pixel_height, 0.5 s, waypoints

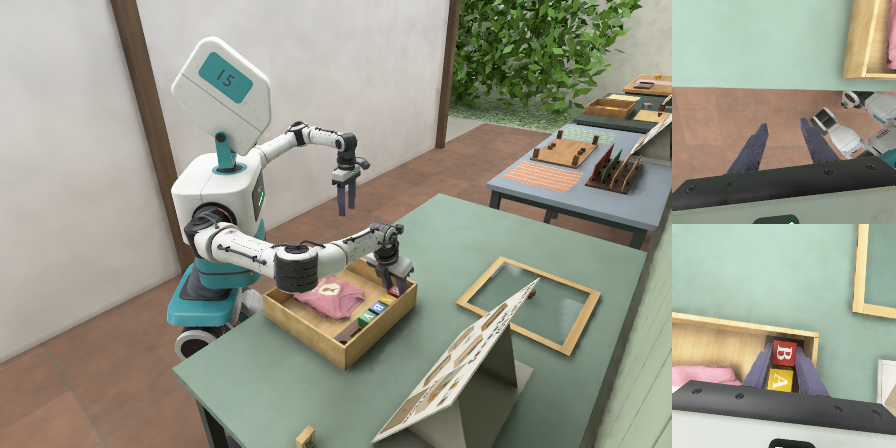R 165 754 936, 24 94 26, 74 0 -67, 39. L 24 665 1323, 0 100 0, -53 -1 -85, 60. Base. Camera 801, -1 48 88, 100 3 0

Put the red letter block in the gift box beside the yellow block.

R396292044500500500490 L346208136 B500500500
